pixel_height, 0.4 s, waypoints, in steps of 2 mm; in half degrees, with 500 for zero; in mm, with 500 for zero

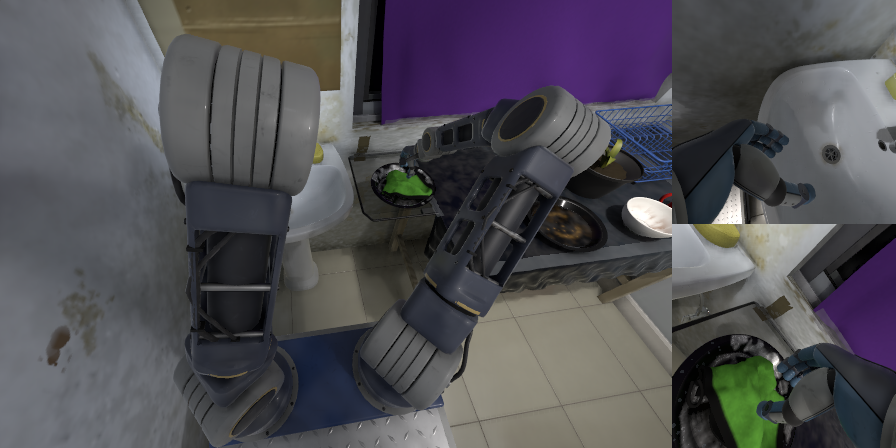R 235 598 668, 0 100 0, -17 0 99, 42, tips 12 12 105, 18 67 105, 3 67 105, -11 65 102. L -201 529 489, 26 70 66, 74 -58 33, 57, tips 12 -5 104, 18 -74 105, 3 -74 105, -10 -74 102. Camera 1462, 0 81 59, 100 0 0

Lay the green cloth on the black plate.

R421161459499500500526t500486500i500513500m500514500r500516499 L262194467500500500501t500500500i500500500m500500500r500500500
